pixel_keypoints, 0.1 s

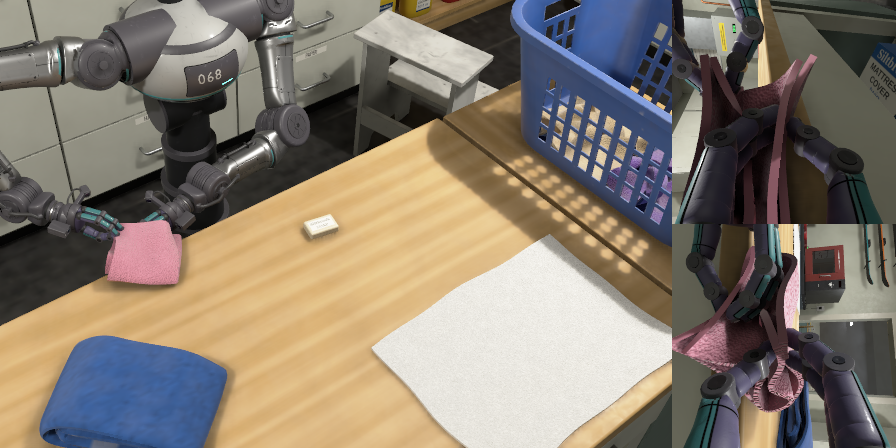R -372 13 1421, 95 31 -5, 18 -67 -72, 2, tips 0 -9 98, 8 4 99, -8 5 98. L -338 34 1460, -62 64 -46, 4 62 79, 1, tips 0 5 97, 8 -6 98, -8 -9 97. Camera 1076, 5 -70 -71

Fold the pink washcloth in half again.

R214480503280518502280509505t500522487i500483490m500484492 L353461499305530497303522500t500479486i500517491m500518491
